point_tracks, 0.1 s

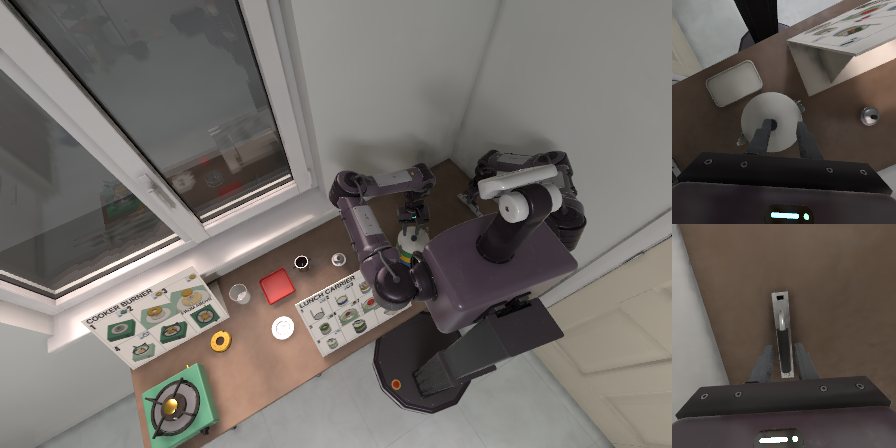R 654 -116 1515, 8 51 86, -86 46 -20, 30. L 294 32 1242, 8 70 71, -100 3 8, 36. Base. Camera 2118, -8 -51 -85
0: (479.0, 183.5, 1.412)
1: (475.2, 196.6, 1.519)
2: (467.1, 201.2, 1.510)
10: (412.6, 208.7, 1.157)
11: (402.5, 231.4, 1.244)
12: (417.0, 231.0, 1.239)
base: (0.000, 0.000, 0.000)

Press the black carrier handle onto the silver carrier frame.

0: (478.9, 183.4, 1.410)
1: (472.8, 197.8, 1.515)
2: (469.3, 199.8, 1.511)
10: (404.0, 210.0, 1.129)
11: (394.3, 233.1, 1.216)
12: (409.0, 232.7, 1.211)
